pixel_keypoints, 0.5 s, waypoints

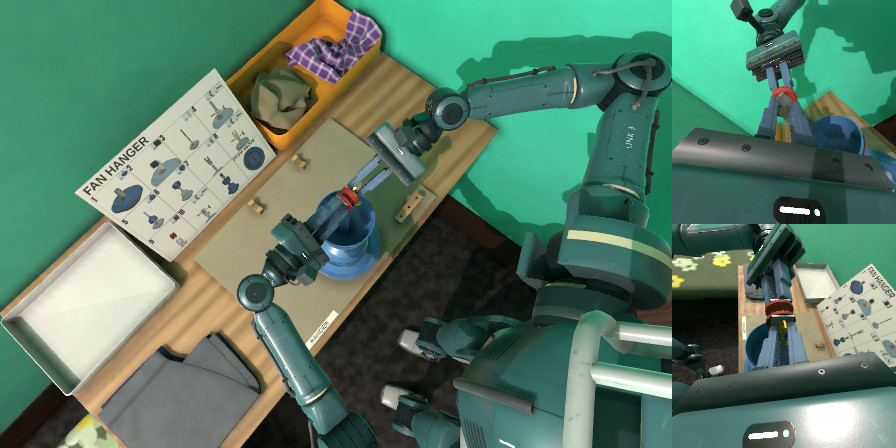R 40 -68 745, -72 62 33, -68 -72 -13, 12. L 3 -28 730, 68 -70 22, 42 62 66, 18. Base. Camera 1059, 0 -30 -95

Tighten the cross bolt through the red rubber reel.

R569380500524451499516440501 L455545500509486477493467525 B500500500
